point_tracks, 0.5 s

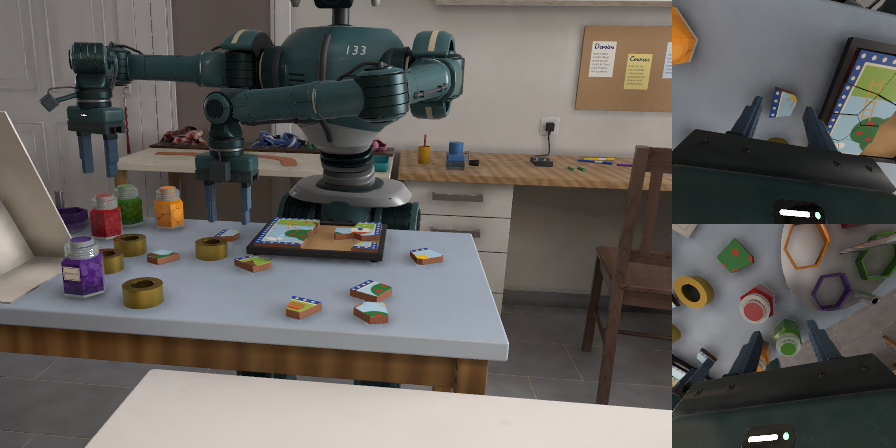R -466 -109 1180, -2 96 27, -86 -15 49, 61. L -208 -14 1159, -2 96 27, 98 7 -18, 56. Base. Camera 343, 2 -96 -27
0: (93.3, 106.2, 1.147)
1: (112.7, 170.1, 1.160)
2: (85.6, 165.7, 1.200)
10: (225.7, 154.1, 1.127)
11: (246.6, 216.9, 1.152)
12: (209.3, 214.3, 1.166)
base: (0.000, 0.000, 0.000)

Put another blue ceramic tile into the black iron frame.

10: (226.0, 163.2, 1.131)
11: (245.2, 225.4, 1.157)
12: (211.0, 223.0, 1.170)
